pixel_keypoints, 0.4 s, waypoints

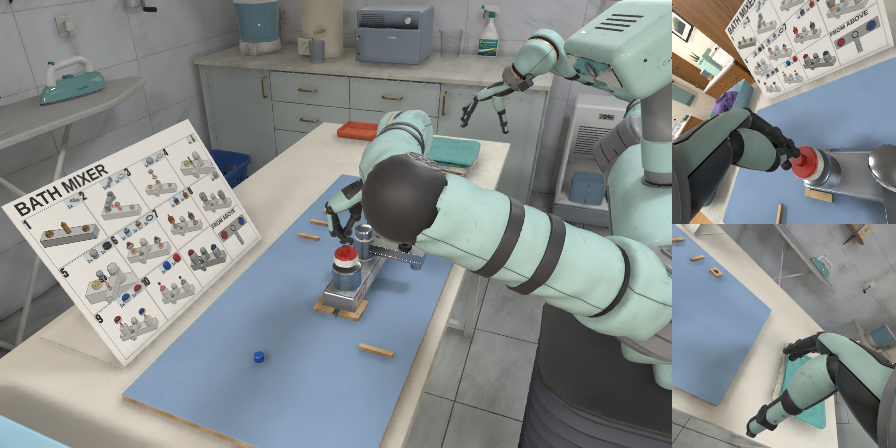R 353 -232 1186, 3 87 50, -82 -26 51, 81, tips 13 -10 103, 20 89 104, 6 90 105. L 17 26 854, 3 87 50, 96 -17 23, 0, tips 13 -45 100, 20 -39 104, 4 -33 100. Base. Camera 587, -3 -87 -50

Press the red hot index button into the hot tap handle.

R653277500t500500500i500500500m500500500 L509428495517521496503525495t503486491i496510495m500503498
